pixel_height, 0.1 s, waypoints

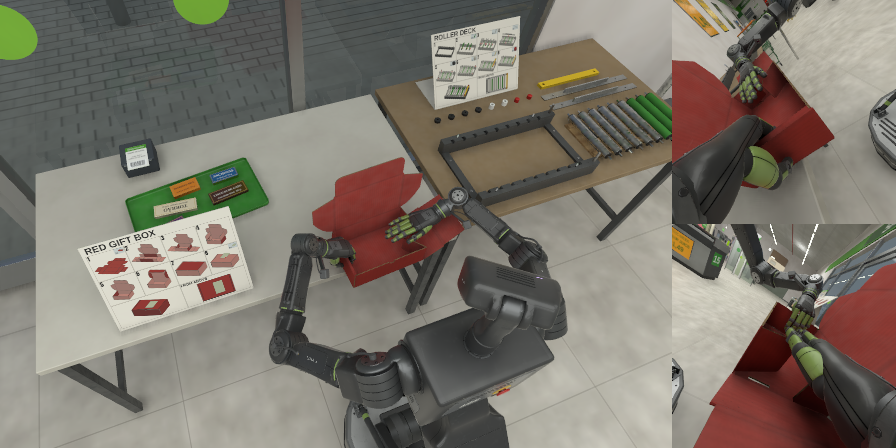R 286 1304 798, -36 90 -26, -85 -43 -31, 29, tips 51 105 75, 27 143 97, 4 154 102, -17 142 101, -39 122 86. L 51 1287 699, 10 99 4, -91 10 -39, 4, tips 16 -42 120, 20 -61 124, 4 -61 125, -13 -61 122, -28 -62 109. Base. Camera 1319, 2 83 55, 100 -2 0

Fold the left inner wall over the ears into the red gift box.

R409242010500500498501t498500502i500500500r500503496l500500500 L341263033503500492496t502481492i500513496m500510497r500502499l500501500 B500500500
